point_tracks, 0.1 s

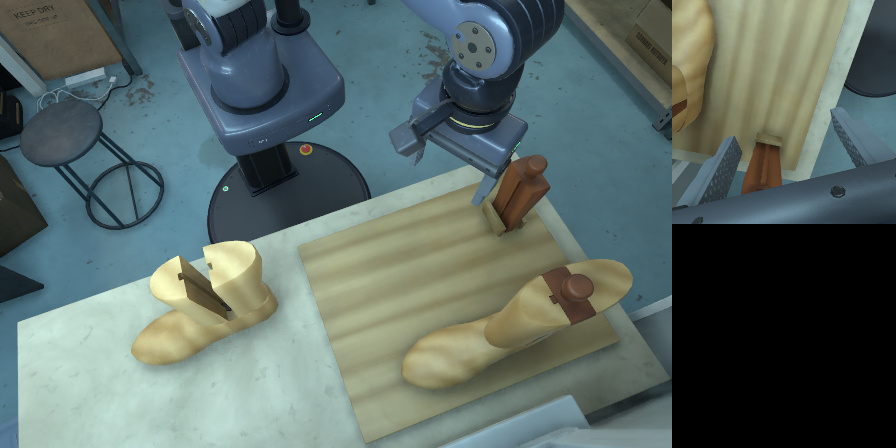R 142 -63 535, 4 44 90, -77 -56 31, 85. Base. Camera 708, -7 -44 -90
0: (469.6, 109.7, 0.427)
1: (482.7, 195.9, 0.519)
2: (412.7, 152.6, 0.551)
base: (0.000, 0.000, 0.000)

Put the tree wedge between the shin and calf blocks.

0: (502.6, 101.2, 0.434)
1: (507.3, 191.0, 0.524)
2: (443.3, 141.9, 0.561)
